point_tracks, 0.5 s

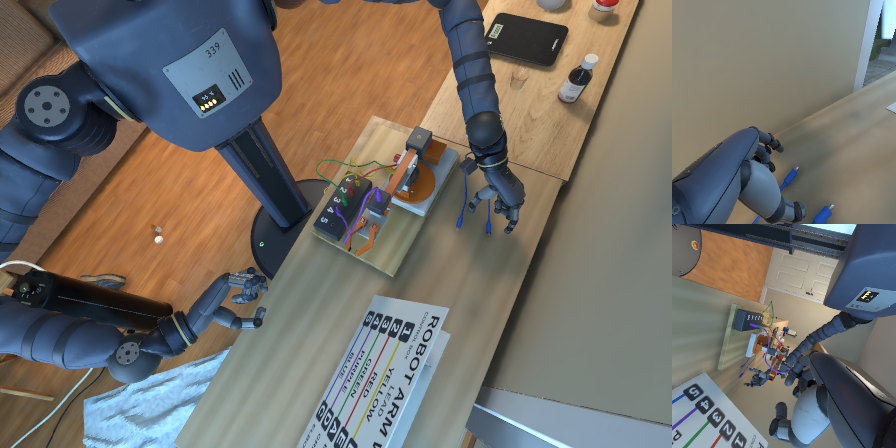R -121 138 640, 96 13 24, 3 -93 37, 14, tips 17 27 106, 17 67 107, 6 44 74, -10 40 66, -21 39 59. L 365 -12 835, -8 63 77, -79 -51 34, 52, tips 15 -2 124, 15 -93 126, 6 -44 75, -10 -40 66, -21 -39 60. Base. Camera 869, -16 -37 -91
0: (198.6, 293.6, 0.611)
1: (267.4, 308.4, 0.633)
2: (269.3, 289.7, 0.646)
3: (0.017, 0.027, 0.106)
4: (0.017, 0.067, 0.107)
5: (0.006, 0.044, 0.074)
6: (-0.010, 0.040, 0.066)
7: (-0.021, 0.039, 0.059)
10: (512.7, 181.3, 0.743)
11: (475.2, 210.3, 0.848)
12: (503.5, 225.7, 0.823)
13: (0.015, -0.002, 0.124)
14: (0.015, -0.093, 0.126)
15: (0.006, -0.044, 0.075)
16: (-0.010, -0.040, 0.066)
17: (-0.021, -0.039, 0.060)
base: (0.000, 0.000, 0.000)

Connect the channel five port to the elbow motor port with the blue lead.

0: (198.8, 293.6, 0.611)
1: (267.6, 308.4, 0.633)
2: (269.5, 289.6, 0.646)
4: (0.017, 0.067, 0.108)
10: (509.1, 177.0, 0.753)
11: (480.7, 211.7, 0.850)
12: (497.4, 218.0, 0.838)
13: (0.017, -0.025, 0.106)
14: (0.017, -0.072, 0.108)
16: (-0.010, -0.040, 0.067)
